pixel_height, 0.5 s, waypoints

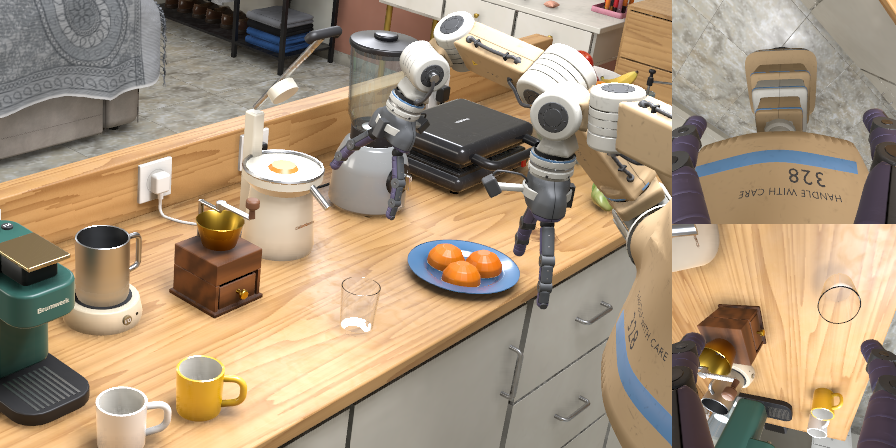R 122 764 1747, -32 95 3, 65 24 -72, 126, tips 0 -74 146, 0 74 147. L 338 700 1361, 0 100 0, -6 0 100, 126, tips 0 75 146, 0 -74 147. Camera 1009, 4 43 90, 100 -10 0

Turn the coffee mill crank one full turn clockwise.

R327165282525449525500 L530271309
